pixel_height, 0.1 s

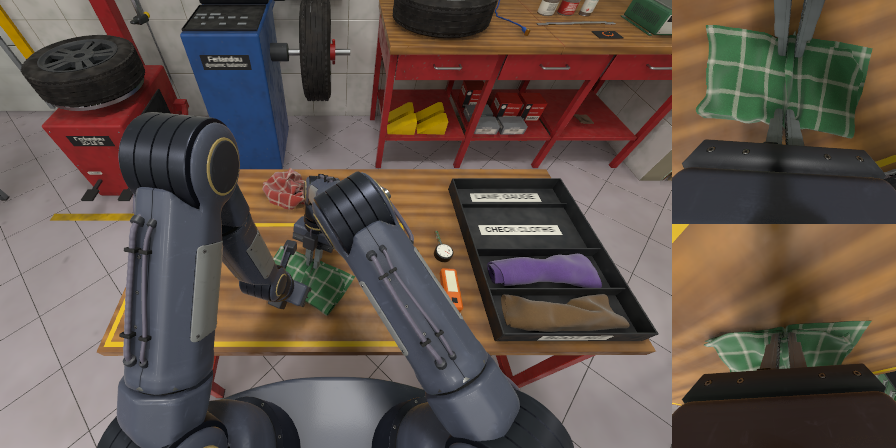R -62 739 442, -13 95 -28, 91 0 -41, 11. L -103 739 353, 15 93 33, 92 0 -40, 4. Base. Head 0 52. Camera 756, 0 79 61, 100 0 0

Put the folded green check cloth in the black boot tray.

R312261016500500500494 L294291016500500500501 B500500500
